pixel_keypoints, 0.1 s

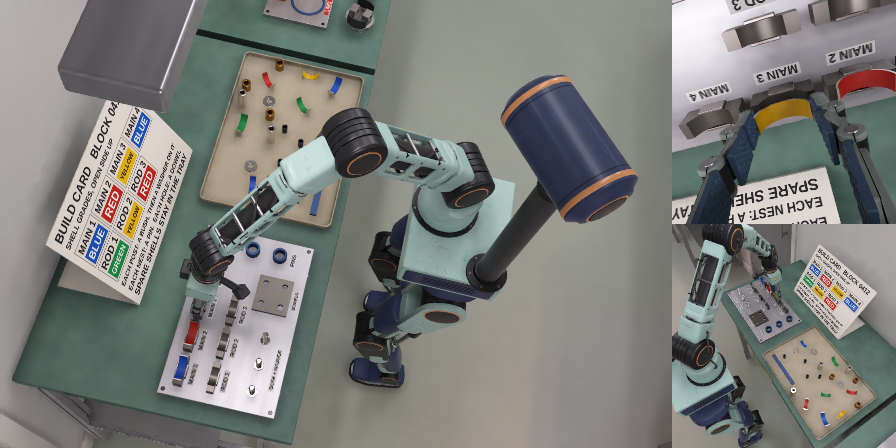R -297 159 1622, -23 38 89, -21 88 -43, 52. Base. Camera 1641, 10 -42 -90

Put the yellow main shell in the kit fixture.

R370582502370588500362627503 B500500500
